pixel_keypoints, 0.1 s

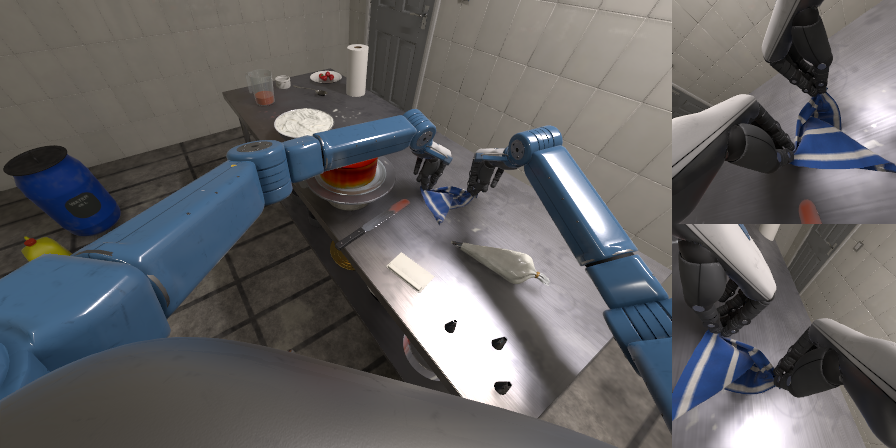R 471 -121 908, 1 66 75, 9 -75 66, 0, tips 20 56 177, 29 72 179, 5 70 177, -18 70 173, -39 73 155. L 325 -141 943, 0 66 75, -76 49 -43, 0, tips 21 -57 177, 30 -74 179, 6 -70 178, -18 -70 172, -39 -73 155. Camera 652, 0 -66 -75

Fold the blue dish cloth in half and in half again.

R656396474641444478640438478t503529489i499483493m501493497r500501500l500500500 L601389473589437475595431480t503473490i498516494m501507496r500500500l500499500
